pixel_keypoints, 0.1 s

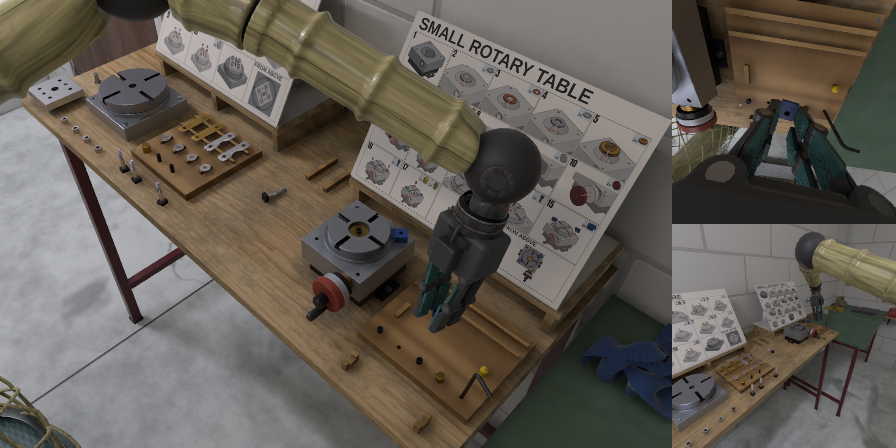R 140 115 834, -21 79 58, 59 58 -56, 20. Base. Camera 1650, 0 -70 -71

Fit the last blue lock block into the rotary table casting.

R619502498585596493593610506 B500500500
